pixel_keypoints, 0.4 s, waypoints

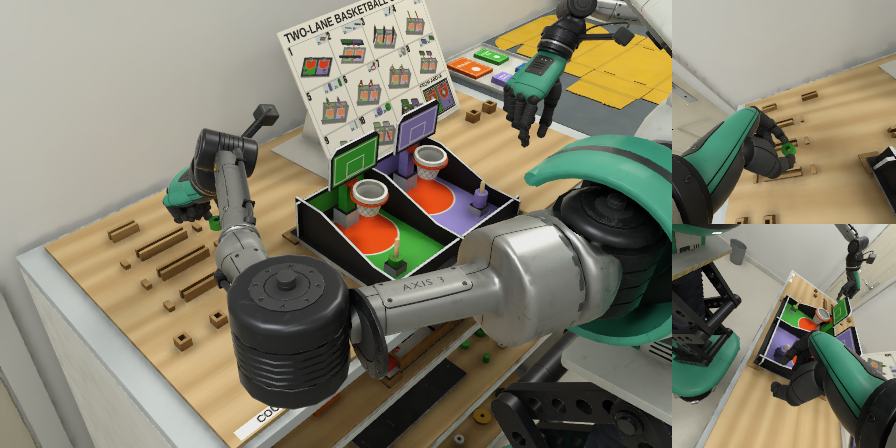R 346 -155 1101, 7 83 55, -77 40 -50, 18, tips 15 24 124, 15 70 125, 6 44 74, -10 40 66, -22 39 60. L -186 -11 972, 14 62 77, 84 34 -43, 9, tips 15 -30 124, 15 -64 126, 7 -43 72, -10 -41 65, -21 -40 58. Base. Camera 707, 0 -78 -62

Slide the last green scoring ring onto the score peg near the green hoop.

R703268500703360502687373499t500500500i500500500m500500500r500500500l500500500 L376409486407500482397489484t500498500i500502499m500500501r500500499l500500500 B500500500
